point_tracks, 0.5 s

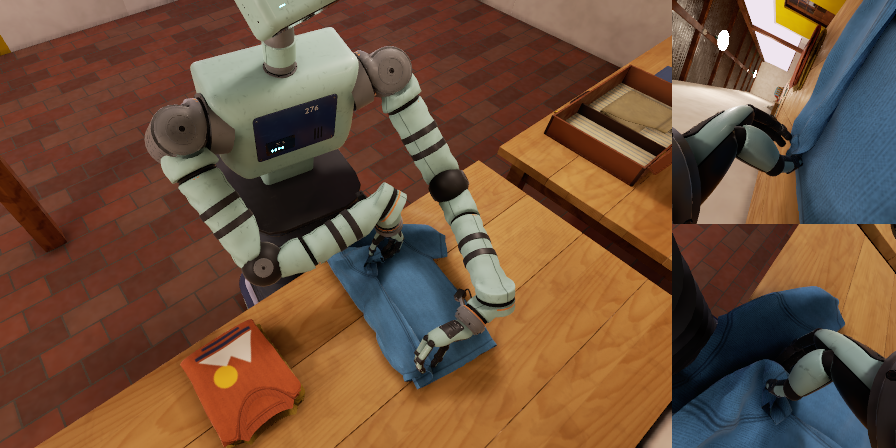R 106 72 1097, -44 68 58, 82 4 57, 24, tips 13 21 104, 18 58 106, 4 58 105. L 192 295 922, -27 89 37, 84 3 54, 24, tips 13 -21 104, 17 -58 105, 3 -58 105. Base. Camera 1713, 0 -62 -78
0: (402.3, 218.7, 1.027)
1: (370.3, 251.8, 1.085)
2: (383.8, 251.7, 1.110)
3: (0.013, 0.021, 0.104)
4: (0.018, 0.058, 0.106)
5: (0.004, 0.058, 0.105)
10: (447.1, 316.7, 0.878)
11: (433.9, 361.5, 0.934)
12: (418.6, 364.5, 0.910)
13: (0.013, -0.021, 0.104)
14: (0.017, -0.058, 0.105)
15: (0.003, -0.058, 0.105)
base: (0.000, 0.000, 0.000)

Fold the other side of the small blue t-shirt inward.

0: (411.6, 215.7, 1.031)
1: (379.5, 249.0, 1.089)
2: (392.9, 248.9, 1.114)
5: (0.003, 0.058, 0.105)
10: (456.0, 311.2, 0.884)
11: (442.5, 356.0, 0.940)
12: (427.6, 358.8, 0.917)
base: (0.000, 0.000, -0.001)
